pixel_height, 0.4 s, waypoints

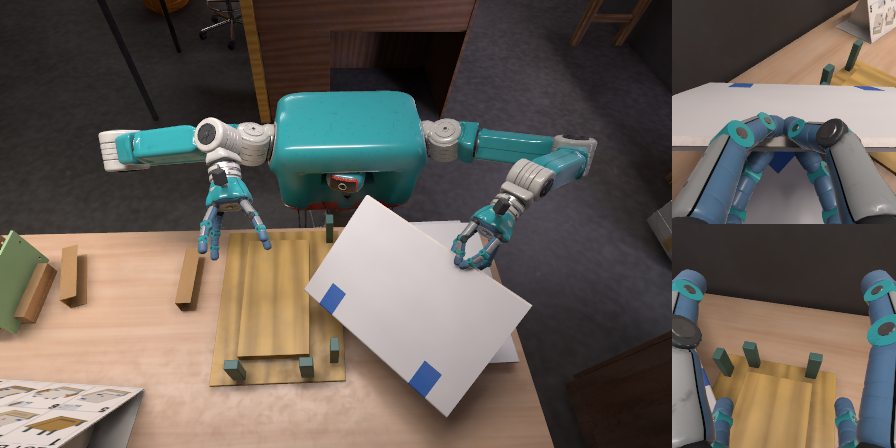R -171 604 366, 22 40 -89, -75 65 10, 126, tips 0 -73 123, 72 0 123, 0 72 123, -72 0 123. L 259 647 360, -64 40 -65, -71 -64 30, 14, tips 0 7 123, 7 0 123, 0 -20 120, -22 0 121. Base. Camera 955, 2 82 57, 100 -2 0

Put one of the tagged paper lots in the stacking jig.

R247246355501502501478t500517504i476500505m500476505r524500505 L440277306496465503486t501471474i460502450m503531482r534505477 B500500500
